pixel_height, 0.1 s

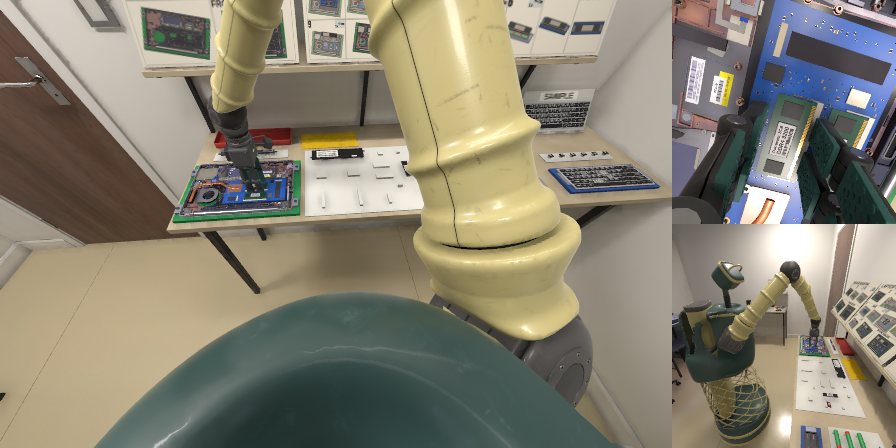R -261 505 539, 0 100 -2, 8 -2 -100, 36. Base. Head -27 54. Camera 541, 0 81 59, 100 0 0

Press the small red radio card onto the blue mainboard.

R254180038500500500509 B500500500
